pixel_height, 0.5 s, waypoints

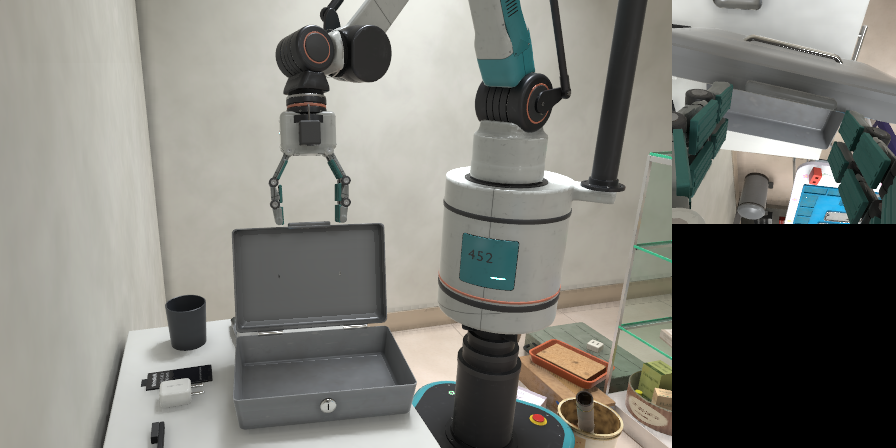R -40 228 783, 4 97 -25, 99 0 15, 85. Camera 469, 0 30 95, 100 -1 0

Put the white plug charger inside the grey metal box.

R288225235503514497477
